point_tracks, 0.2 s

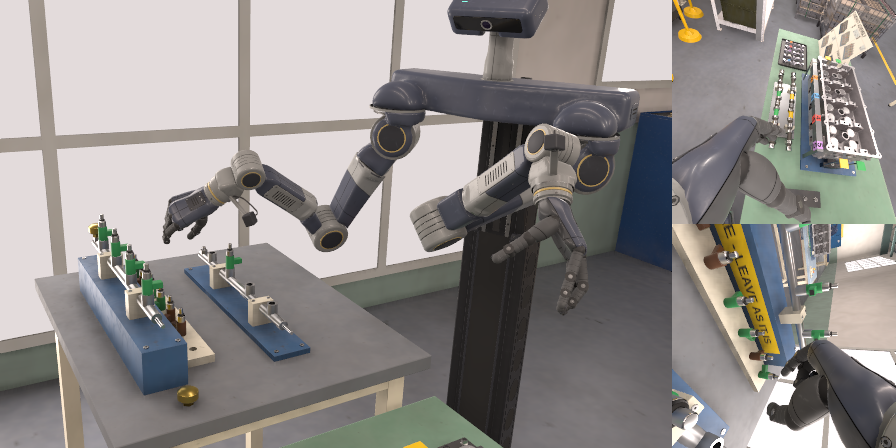R -359 30 1531, -41 56 72, -79 18 -58, 26, tips 15 19 125, 15 75 126, 6 44 74, -10 41 63, -21 39 59. L 294 83 1006, -67 73 -14, -70 -56 44, 96, tips 15 12 123, 21 -106 124, 4 -106 125, -13 -107 122, -28 -104 102. Base. Camera 647, 4 -95 -31
0: (191.6, 205.9, 1.445)
1: (187.6, 234.3, 1.545)
2: (169.0, 238.1, 1.518)
3: (0.015, 0.019, 0.125)
4: (0.015, 0.075, 0.126)
5: (0.006, 0.044, 0.074)
6: (-0.010, 0.041, 0.063)
7: (-0.021, 0.039, 0.059)
10: (579.1, 220.1, 1.023)
11: (498.8, 256.1, 1.032)
12: (563.0, 301.7, 0.981)
13: (0.015, 0.012, 0.123)
14: (0.021, -0.106, 0.124)
15: (0.004, -0.106, 0.125)
16: (-0.013, -0.107, 0.122)
17: (-0.028, -0.104, 0.102)
base: (0.000, 0.000, 0.000)

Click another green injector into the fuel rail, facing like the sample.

0: (172.8, 208.0, 1.466)
1: (168.4, 237.6, 1.563)
2: (150.0, 241.4, 1.534)
3: (0.016, 0.019, 0.125)
4: (0.016, 0.075, 0.126)
6: (-0.010, 0.041, 0.065)
7: (-0.021, 0.039, 0.060)
10: (579.1, 220.3, 1.024)
11: (498.8, 256.2, 1.032)
12: (562.9, 301.8, 0.981)
